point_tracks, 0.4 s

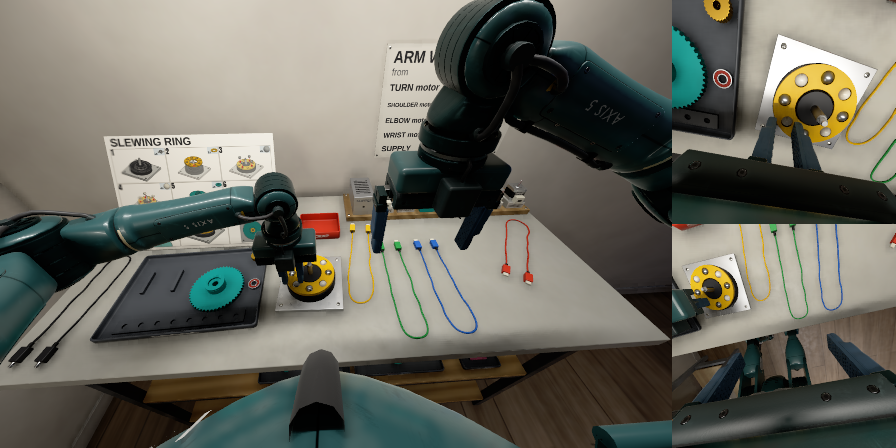R 116 23 314, 0 75 66, 100 -4 4, 110. L -93 115 493, 0 75 66, 100 -6 7, 22. Base. Camera 480, 0 -75 -66
0: (448.0, 157.6, 0.234)
1: (372.4, 241.6, 0.311)
2: (465.6, 237.9, 0.317)
10: (283.3, 236.6, 0.414)
11: (301.4, 275.4, 0.495)
12: (282.0, 276.9, 0.492)
base: (0.000, 0.000, 0.000)

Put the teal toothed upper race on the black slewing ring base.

0: (447.8, 157.6, 0.234)
1: (372.3, 241.6, 0.311)
2: (465.4, 237.9, 0.316)
10: (241.2, 227.5, 0.402)
11: (266.8, 268.8, 0.483)
12: (246.7, 270.2, 0.480)
